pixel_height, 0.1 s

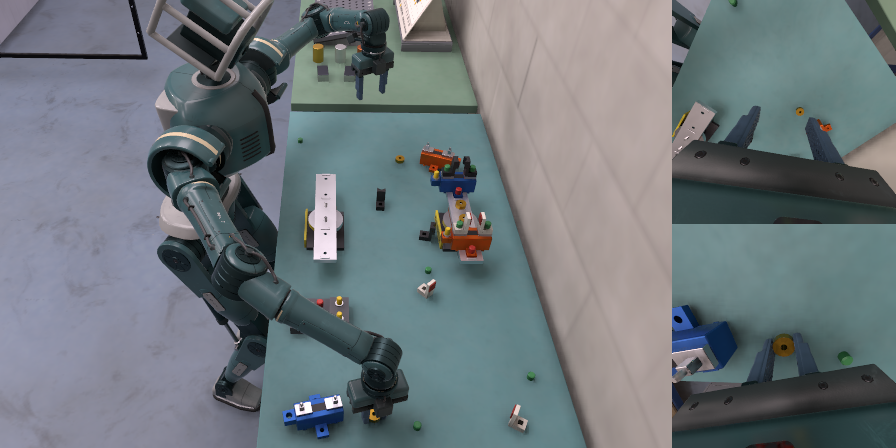R 96 1096 552, -1 100 0, 96 1 27, 27. L 114 881 1427, 1 100 -1, 88 0 47, 64. Base. Camera 1110, 1 70 71, 100 -2 0

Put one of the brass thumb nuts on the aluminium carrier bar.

R373412018500500500473 B500500500
